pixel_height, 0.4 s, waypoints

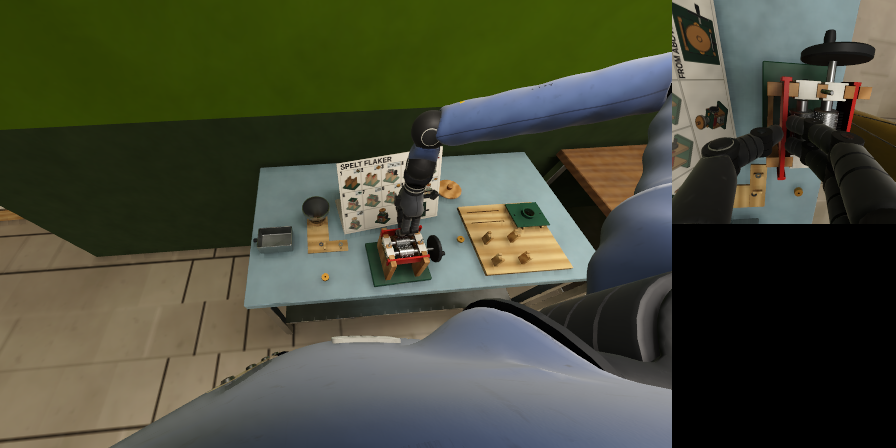R 228 731 457, 2 99 -11, 12 -12 -99, 1, tips 0 -12 176, 15 11 178, -15 12 178. Base. Camera 893, 0 84 54, 100 0 0

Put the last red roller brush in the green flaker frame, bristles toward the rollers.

R401227156500500500499t500508497i500490496m500493497 B500500500
